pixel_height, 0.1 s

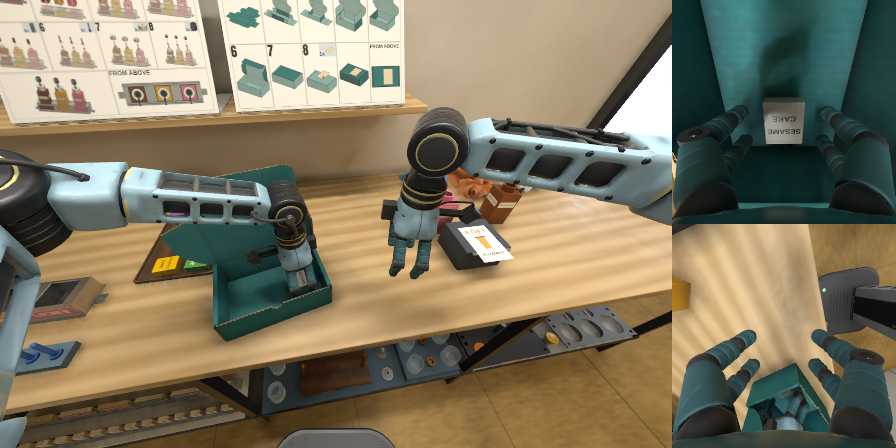R 127 337 271, 0 100 -1, -14 -1 -99, 57, tips 19 -36 131, 19 36 131, -19 36 131, -19 -36 131. L -90 463 307, -1 100 0, -38 0 93, 74, tips 19 45 131, 19 -45 131, -19 -45 131, -19 45 131. Base. Head 0 43. Camera 495, 0 68 73, 100 0 0

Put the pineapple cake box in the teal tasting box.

R402255159500500500499t500500500i500500500m500499500r500500500 L292260101500500500501t500500500i500499500m500500500r500500500 B500500500
